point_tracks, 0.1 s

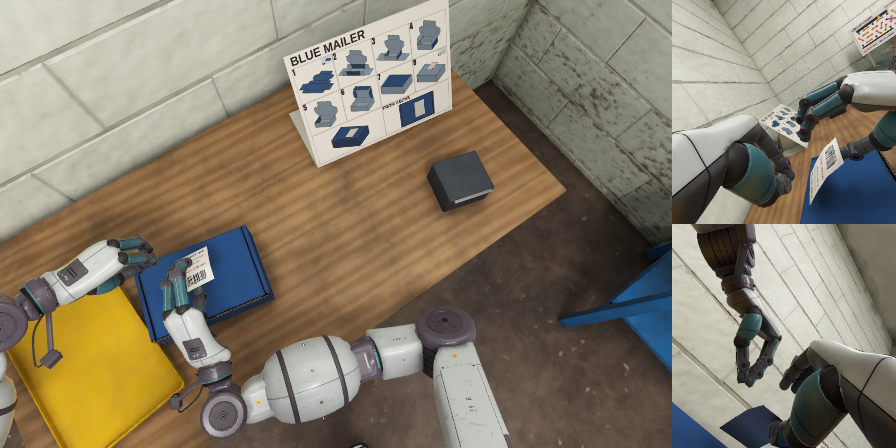R -289 112 804, -17 -72 67, -23 -63 -74, 52, tips 22 25 153, 30 95 154, 6 101 154. L -380 75 813, 33 -3 94, -62 75 24, 0, tips 21 -55 151, 32 -65 154, 6 -61 153. Base. Camera 978, 0 -33 -94
0: (184.9, 334.1, 0.724)
1: (198.4, 288.5, 0.831)
2: (180.2, 269.5, 0.778)
3: (0.022, 0.025, 0.153)
4: (0.030, 0.095, 0.154)
5: (0.006, 0.101, 0.154)
10: (92.3, 268.5, 0.700)
11: (143.4, 264.0, 0.815)
12: (148.4, 256.8, 0.811)
13: (0.021, -0.055, 0.151)
14: (0.032, -0.065, 0.154)
15: (0.006, -0.061, 0.153)
base: (0.000, 0.000, 0.000)

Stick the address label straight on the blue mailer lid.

0: (181.0, 335.3, 0.725)
1: (191.6, 286.3, 0.822)
2: (180.2, 274.5, 0.788)
3: (0.023, 0.041, 0.150)
4: (0.030, 0.080, 0.152)
5: (0.006, 0.087, 0.153)
10: (92.2, 268.4, 0.700)
11: (143.4, 264.0, 0.815)
12: (148.5, 256.6, 0.810)
13: (0.024, -0.075, 0.143)
14: (0.029, -0.050, 0.148)
15: (0.007, -0.056, 0.151)
